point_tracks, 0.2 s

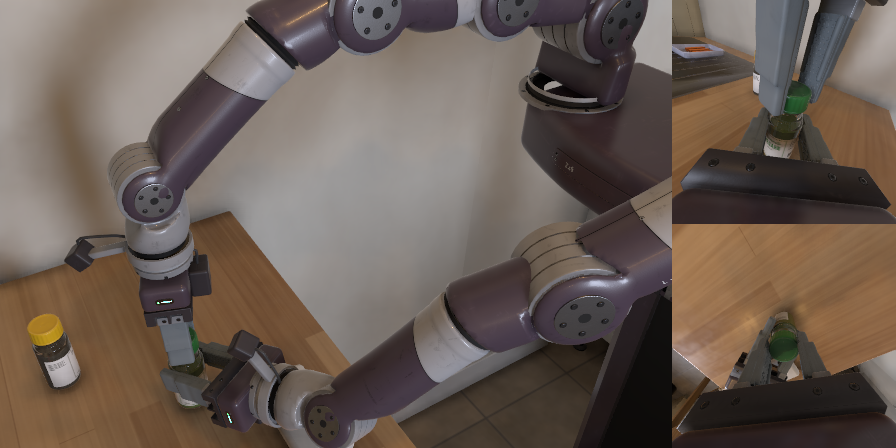R -185 138 765, 1 80 60, -18 -59 79, 38. L -186 176 795, -85 -12 51, 48 -53 70, 42. Camera 674, -1 -80 -60
0: (162.9, 261.9, 0.693)
1: (180.0, 356.9, 0.742)
2: (180.3, 321.2, 0.788)
10: (262.3, 388.7, 0.734)
11: (201.0, 348.3, 0.816)
12: (168.6, 382.4, 0.773)

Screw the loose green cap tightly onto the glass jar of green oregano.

0: (164.0, 265.6, 0.696)
1: (181.0, 347.7, 0.760)
2: (181.1, 335.5, 0.776)
10: (262.2, 388.8, 0.734)
11: (198.3, 350.9, 0.813)
12: (171.1, 379.6, 0.776)
